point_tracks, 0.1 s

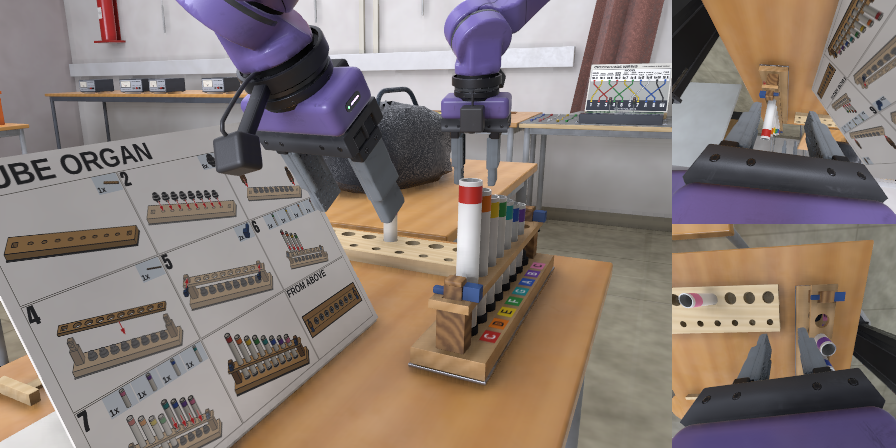R 214 -75 880, 8 92 38, 93 7 -36, 39. L 17 -24 511, 39 66 64, -77 -15 63, 62. Base. Camera 330, -2 -96 -27
0: (475.5, 95.9, 0.834)
1: (455.2, 173.7, 0.891)
2: (494.3, 175.2, 0.869)
10: (296.0, 86.3, 0.434)
11: (320.2, 190.9, 0.536)
12: (392.5, 201.9, 0.485)
base: (0.000, 0.000, 0.000)

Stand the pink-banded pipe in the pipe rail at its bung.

0: (444.2, 98.3, 0.884)
1: (425.6, 172.8, 0.936)
2: (462.2, 174.1, 0.916)
10: (295.7, 86.4, 0.434)
11: (320.0, 191.0, 0.536)
12: (392.3, 202.0, 0.485)
